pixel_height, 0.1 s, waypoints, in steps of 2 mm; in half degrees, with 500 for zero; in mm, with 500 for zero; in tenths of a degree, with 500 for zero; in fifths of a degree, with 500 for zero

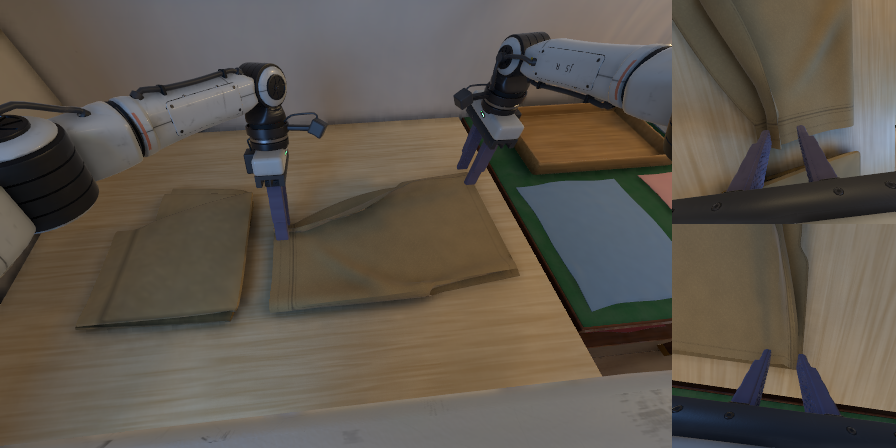R 305 495 503, 0 100 -2, -9 2 100, 40. L -106 488 343, 3 93 -36, 9 -36 -93, 40. Base. Head -6 54. Camera 1312, 0 81 58, 100 0 0

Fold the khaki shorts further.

R467168411500500500500 L282222415504500501500 B500500500 E505498
